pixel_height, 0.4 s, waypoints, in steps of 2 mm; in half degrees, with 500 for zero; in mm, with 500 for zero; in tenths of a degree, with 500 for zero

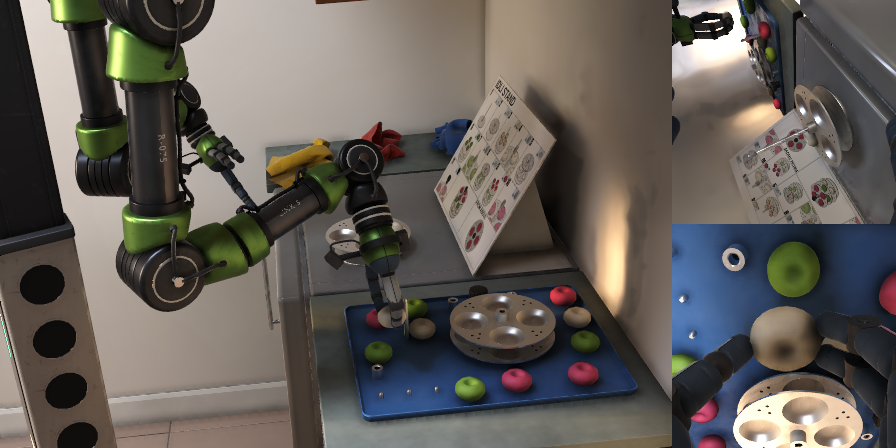R 39 756 1274, 12 99 2, -22 0 98, 37, tips 0 -27 146, 12 27 147, -12 27 146. L -240 718 1756, 57 35 -74, 9 87 48, 126, tips 0 75 145, 12 -74 147, -12 -74 147. Base. Camera 1704, -3 42 91, 100 7 0

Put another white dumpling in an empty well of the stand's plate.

R369275483499458501485t500504499i500497499m500498499 L241182493500500500500 B500500500
